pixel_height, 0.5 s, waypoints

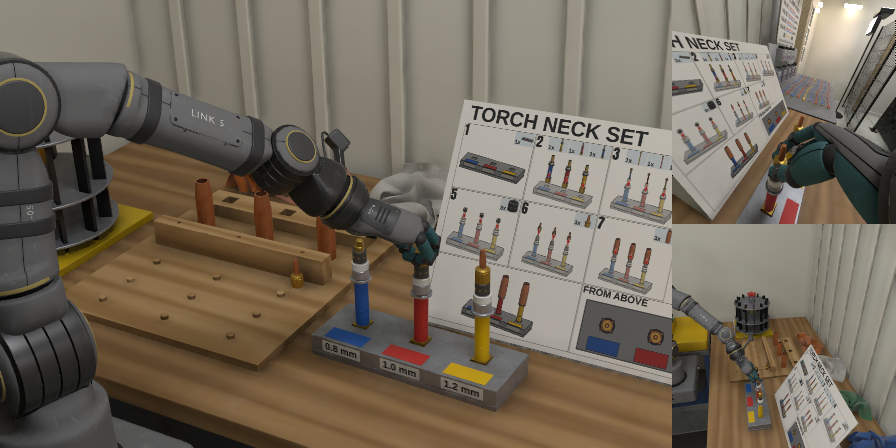R 66 642 1192, 28 84 47, 86 1 -52, 0, tips 15 34 105, 22 53 105, 4 33 89. Base. Camera 792, -2 45 89, 100 5 0

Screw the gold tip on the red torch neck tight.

R417255149499570499500t502526486i495482493m500499500 B500500500
